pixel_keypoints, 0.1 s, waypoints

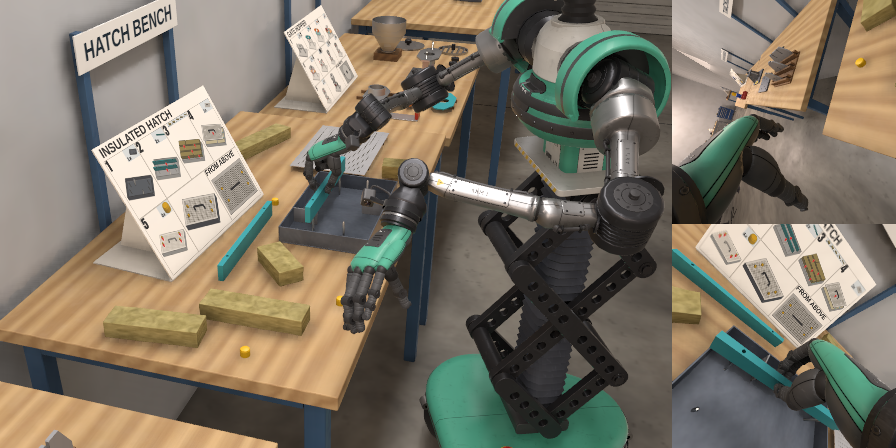R -30 -83 1695, -2 83 55, -96 -16 21, 6, tips 15 36 124, 23 58 125, 7 58 125, -10 42 56, -22 41 51. L 67 140 1186, 16 97 16, 78 -22 58, 96, tips 15 12 123, 21 -106 124, 4 -106 125, -13 -107 122, -28 -104 102. Base. Camera 831, 1 -88 -48

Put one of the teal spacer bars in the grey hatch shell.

R487376502491447502482445502t501518493i499492497m499490496r500500500l500500500 L529522500567616500513646500
